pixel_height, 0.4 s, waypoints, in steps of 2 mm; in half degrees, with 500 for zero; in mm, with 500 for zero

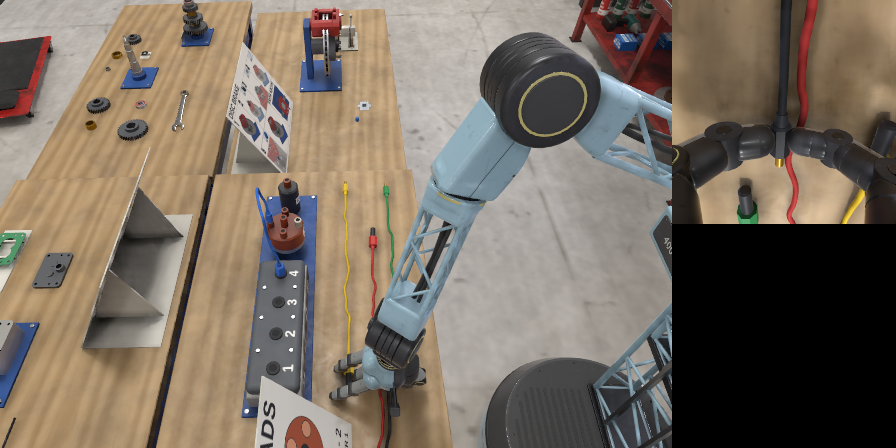R 77 1062 430, 0 99 10, -100 0 3, 9, tips 0 -19 158, 30 115 166, 0 13 160, -30 108 169. Camera 1928, -3 77 64, 100 3 0

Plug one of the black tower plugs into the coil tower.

R387378444500500500491t500506498i500495503m500493496r500490505
